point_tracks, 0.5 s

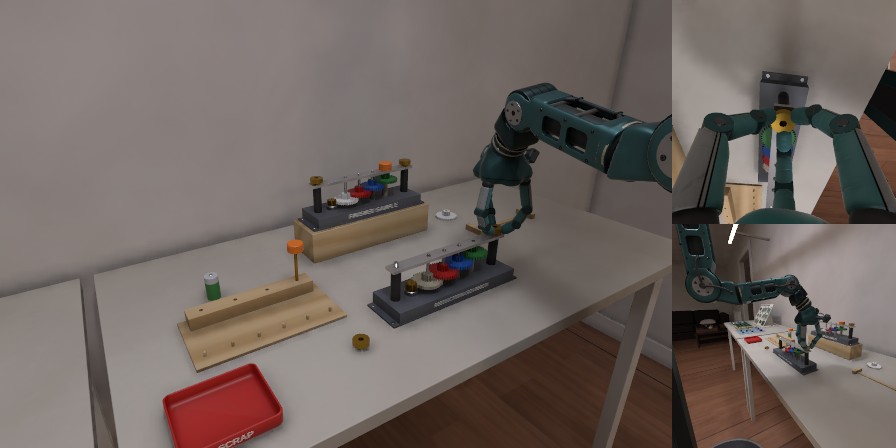R 304 3 843, 3 91 40, 12 40 -91, 19, tips 0 -19 151, 15 9 151, -15 9 151. Base. Camera 1257, -3 -92 -40
0: (502.1, 163.6, 0.795)
1: (490.2, 220.7, 0.861)
2: (499.4, 228.9, 0.825)
3: (0.000, -0.019, 0.151)
4: (0.015, 0.009, 0.151)
5: (-0.015, 0.009, 0.151)
base: (0.000, 0.000, 0.000)

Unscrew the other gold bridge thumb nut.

0: (501.7, 162.9, 0.795)
1: (489.4, 219.6, 0.863)
2: (499.4, 228.6, 0.824)
3: (0.000, -0.021, 0.150)
4: (0.017, 0.010, 0.151)
5: (-0.017, 0.009, 0.151)
